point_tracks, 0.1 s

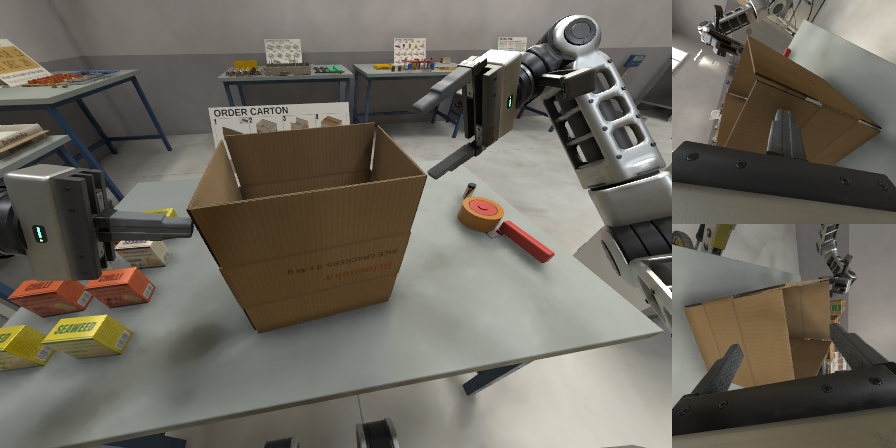R 141 -120 331, -81 58 9, -46 -54 -71, 110. L -191 4 276, 90 4 44, -21 91 35, 0. Base. Head -8 42. Camera 452, 0 -74 -67
0: (501.9, 90.8, 0.321)
1: (436.6, 172.5, 0.377)
2: (422.6, 101.4, 0.285)
10: (36.5, 222.1, 0.224)
11: (180.6, 233.8, 0.280)
12: (180.2, 219.1, 0.273)
base: (0.000, 0.000, 0.000)
head: (-0.139, 0.732)

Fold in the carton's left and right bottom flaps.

0: (493.5, 54.1, 0.279)
1: (438.1, 158.1, 0.357)
2: (397.6, 102.0, 0.273)
10: (6.8, 207.8, 0.202)
11: (171.0, 223.9, 0.266)
12: (170.5, 210.1, 0.256)
